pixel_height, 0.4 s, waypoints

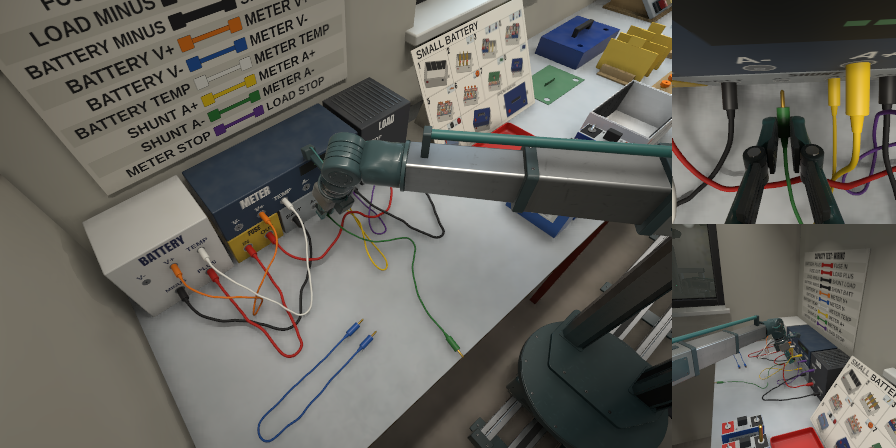R -63 631 521, -23 93 29, 79 0 61, 11. Base. Camera 700, -5 80 60, 100 6 0

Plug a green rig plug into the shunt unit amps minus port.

R325214049500500500489 B500500500
